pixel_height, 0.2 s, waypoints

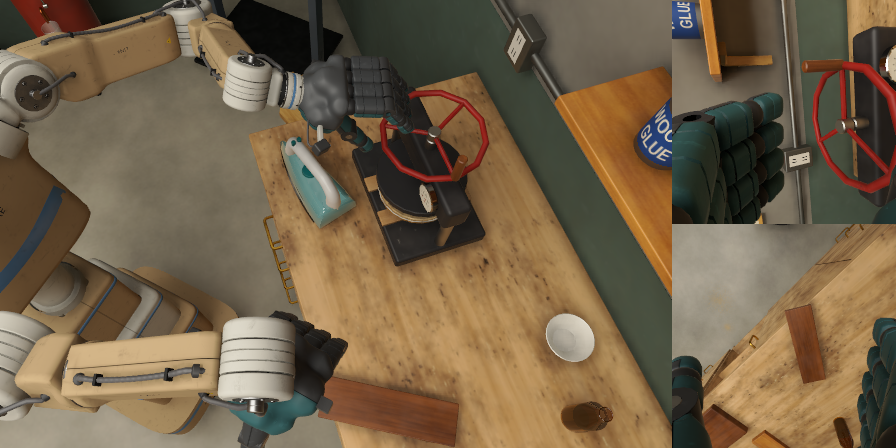R -77 769 76, 0 100 0, 45 0 89, 156, tips 0 -96 181, 43 93 184, 14 93 184, -14 93 184, -43 93 184. L 103 758 555, 94 34 6, -34 94 -3, 105, tips 0 119 165, 43 -11 183, 14 -11 183, -14 -11 183, -43 -11 183. Camera 1211, 0 92 40, 100 0 0

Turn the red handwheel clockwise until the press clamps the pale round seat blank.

R283388441 L394109453500500500499t500500500i500500500m500500500r500500500l500500500
